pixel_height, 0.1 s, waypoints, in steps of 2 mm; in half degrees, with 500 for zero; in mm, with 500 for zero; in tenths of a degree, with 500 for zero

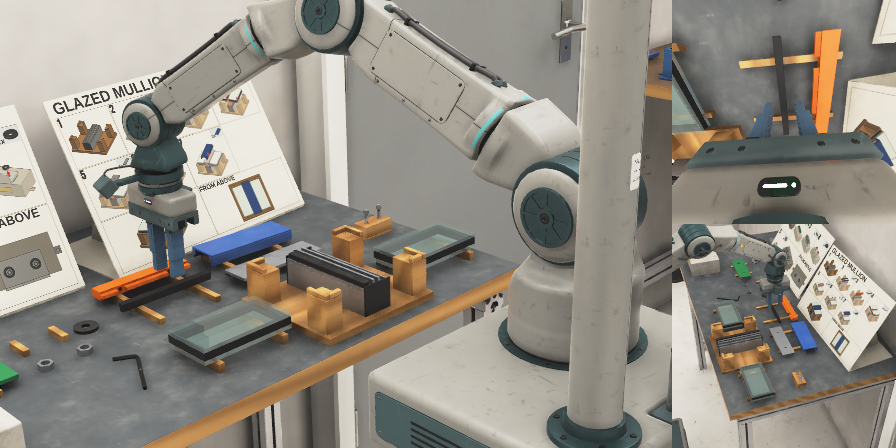R -269 653 1520, 1 100 0, -69 1 73, 32. Base. Camera 1558, -1 36 93, 100 3 0

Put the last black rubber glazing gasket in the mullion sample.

R168268450501501500500 B500500500
